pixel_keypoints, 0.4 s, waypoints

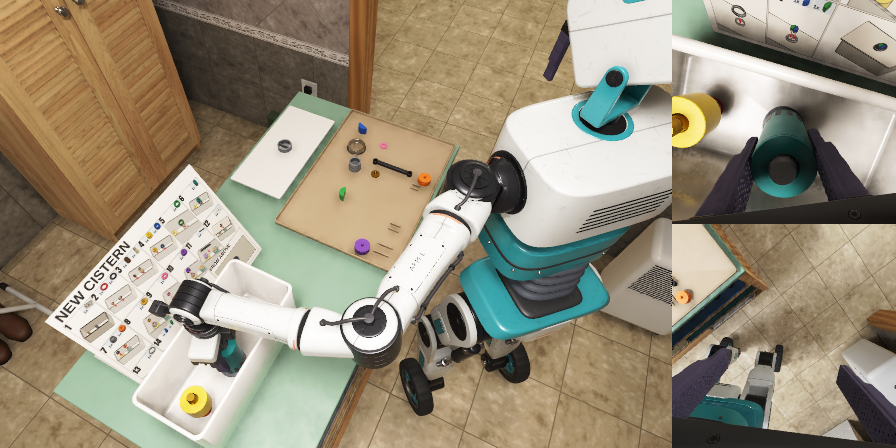R 561 -366 1047, 0 56 83, 96 -25 16, 128. L -234 272 951, 1 56 83, 4 -83 56, 57. Base. Camera 1849, 0 -55 -83

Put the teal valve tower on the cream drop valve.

R760195499708275499763258499 L377663498392669496387716501
